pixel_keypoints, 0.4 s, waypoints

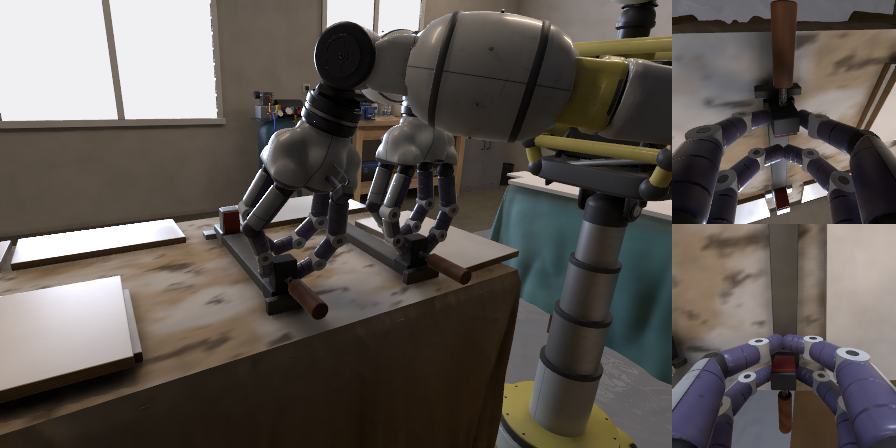R 140 29 823, -8 95 29, 87 -7 49, 0, tips 29 -11 230, 29 10 229, -29 30 235, -29 -30 235. L -98 54 704, -36 84 41, -84 -9 -54, 34, tips 29 29 235, 29 -31 234, -29 -10 227, -29 9 227. Camera 353, 2 -95 -32

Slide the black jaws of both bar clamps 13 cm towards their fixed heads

R571432520558518516568517521t500497500i500503501m500481494r500519494 L461453523429541527449543515t500466486i500545480m500521490r500479490
